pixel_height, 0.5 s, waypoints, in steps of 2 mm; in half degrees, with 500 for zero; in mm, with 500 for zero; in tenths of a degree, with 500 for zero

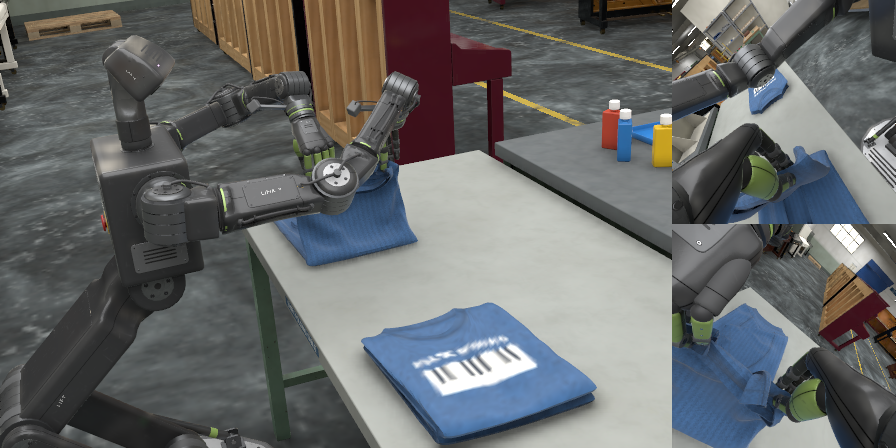R 46 629 1838, 0 100 1, -34 -1 94, 1, tips 15 36 125, 22 52 126, 3 52 126, -13 48 122, -27 49 109. L -116 629 1774, 0 100 0, -38 0 93, 3, tips 15 -33 125, 20 -51 126, 4 -51 125, -13 -48 122, -28 -49 110. Base. Camera 1611, -4 39 92, 100 9 0

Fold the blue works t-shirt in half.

R379155502501499500499t504536482i496479490m501489494r500500500l500501500 L309170502500500500497t505463483i499521490m501510495r500501499l500500500 B501500500
